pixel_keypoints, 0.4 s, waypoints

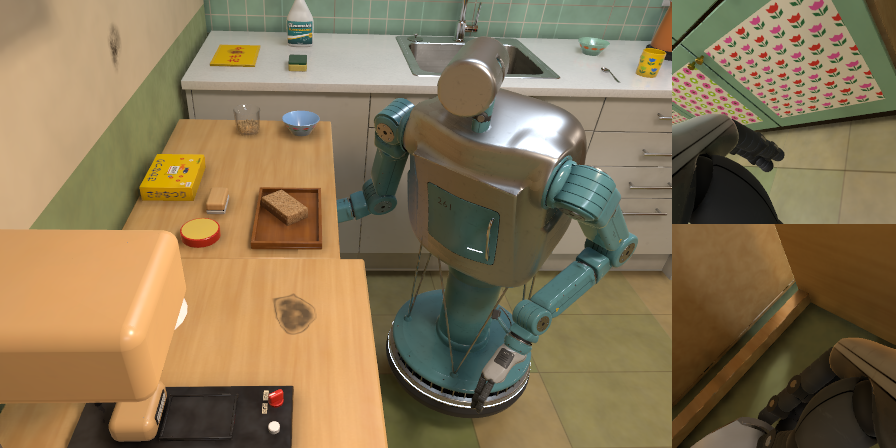R -282 133 1491, -54 84 0, -49 -32 -81, 3, tips 15 34 125, 25 52 126, 6 52 125. L 381 419 1288, -3 82 58, 68 -40 61, 96, tips 15 12 123, 21 -106 124, 4 -106 125. Camera 1519, 3 -82 -58

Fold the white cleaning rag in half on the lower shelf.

R439528490418582491415580495t501516495i497492497m499495497
